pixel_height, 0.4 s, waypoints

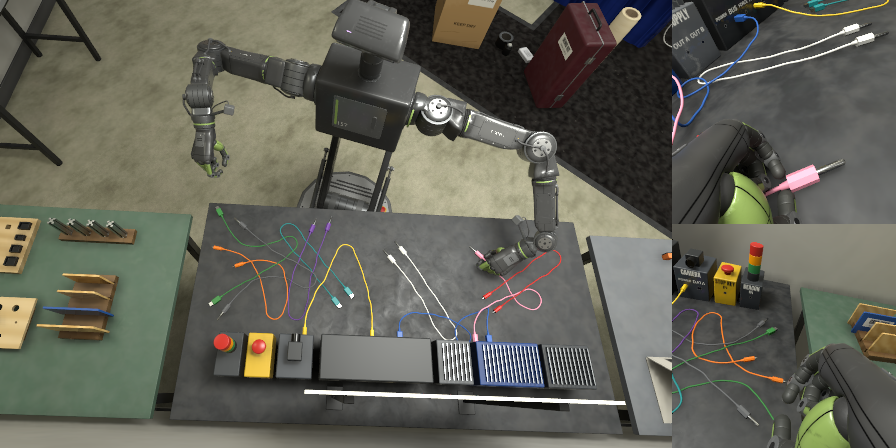R -288 1027 618, 35 93 -14, -35 -1 -94, 4, tips 17 33 106, 18 61 108, 6 44 74, -10 40 66, -21 39 59. L 586 1262 421, -26 93 26, 72 0 69, 4, tips 18 -33 106, 18 -61 108, 6 -43 74, -10 -40 66, -22 -40 59. Base. Camera 1258, 5 92 40, 100 -6 0

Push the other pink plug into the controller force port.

R223169231500500500500t500500500i500500500m500500500r500500500l500500500 L480259000500500500496t499498500i501508500m500500500r500500500l500500500
